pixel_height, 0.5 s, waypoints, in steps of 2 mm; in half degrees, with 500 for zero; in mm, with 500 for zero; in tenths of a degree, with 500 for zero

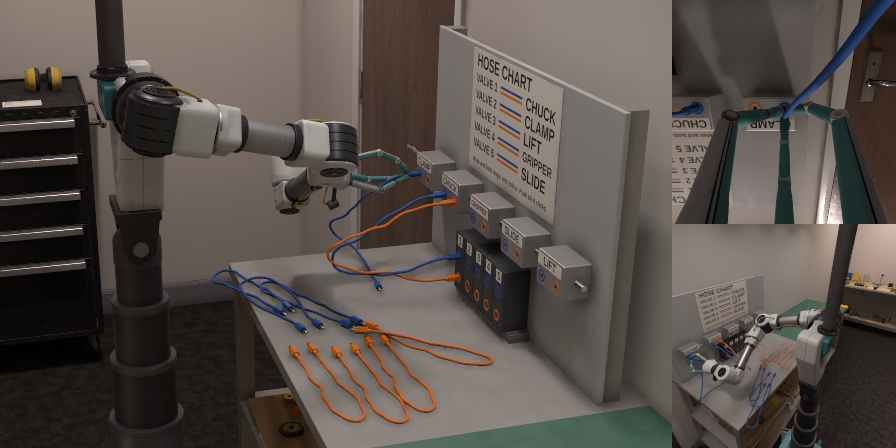R 168 810 2551, 95 13 28, -18 -49 85, 6, tips 0 -7 200, 11 5 199, -7 5 200. Base. Camera 1025, 0 34 94, 100 -1 0

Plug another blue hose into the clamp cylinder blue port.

R403174107500500500505t500503497i512507502m512487494 B500500500
